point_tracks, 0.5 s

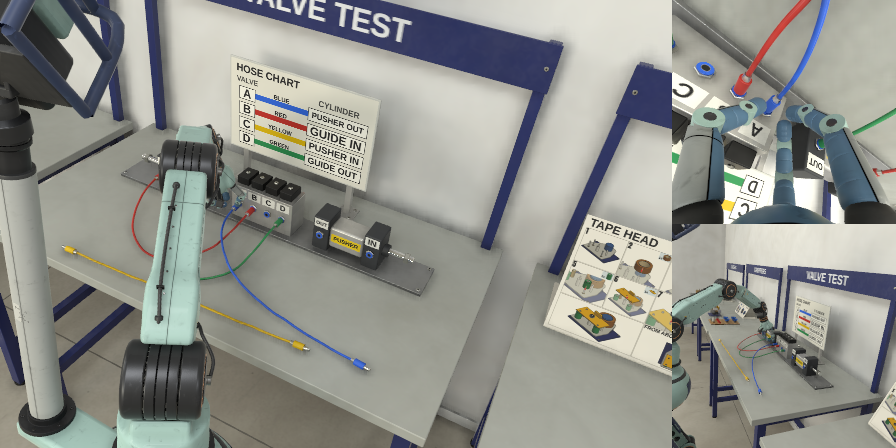R -302 -66 1591, 8 52 85, -95 -21 22, 19, tips 0 -30 147, 9 6 147, -10 6 147. Base. Camera 1032, 11 -79 -60
0: (214.6, 173.8, 1.489)
1: (232.2, 200.7, 1.587)
2: (219.3, 197.8, 1.595)
3: (0.000, -0.030, 0.147)
4: (0.009, 0.006, 0.147)
5: (-0.010, 0.006, 0.147)
base: (0.000, 0.000, 0.000)

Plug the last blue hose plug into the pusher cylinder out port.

0: (217.6, 175.0, 1.452)
1: (235.4, 203.9, 1.548)
2: (222.6, 200.1, 1.558)
4: (0.009, 0.005, 0.147)
